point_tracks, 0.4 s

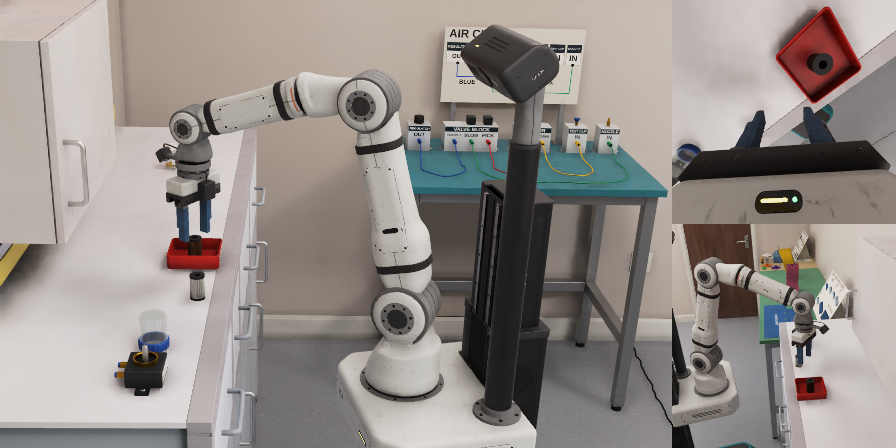R -287 14 1906, -3 93 37, 56 -29 78, 52. Camera 825, 3 -93 -37
0: (192.4, 173.9, 1.862)
1: (181.4, 235.1, 1.878)
2: (205.5, 224.6, 1.934)

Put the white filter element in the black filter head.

0: (193.1, 190.8, 1.785)
1: (184.5, 255.3, 1.798)
2: (204.3, 242.4, 1.860)
